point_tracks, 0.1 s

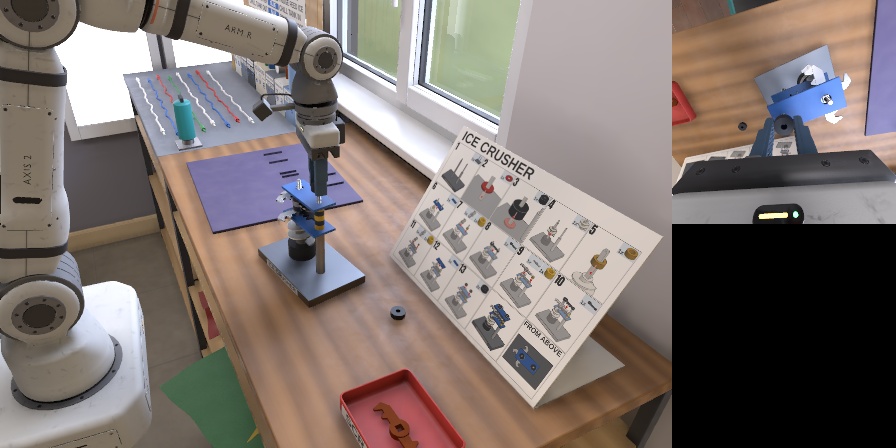R -31 -70 902, 1 84 54, -29 -52 81, 25. Camera 643, 0 -84 -54
0: (315.3, 118.0, 0.837)
1: (320.7, 189.2, 0.884)
2: (314.0, 177.4, 0.920)

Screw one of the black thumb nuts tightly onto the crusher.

0: (315.4, 123.4, 0.842)
1: (318.9, 190.5, 0.899)
2: (316.0, 185.2, 0.915)
